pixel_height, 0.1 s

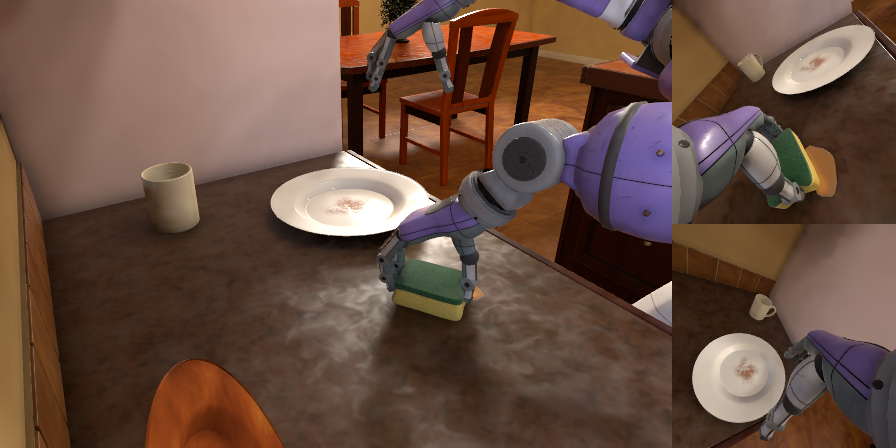R 112 189 805, 0 100 0, -97 0 26, 96, tips 15 -12 123, 21 106 124, 4 106 125, -13 107 122. L 109 376 529, 0 100 0, 86 0 -51, 75, tips 16 0 124, 21 -91 125, 4 -90 125, -13 -87 121. Camera 398, -1 48 88, 100 3 0

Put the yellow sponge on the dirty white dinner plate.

R409083209 L430283021500500500484t500493501i500503500m500502500r500503500
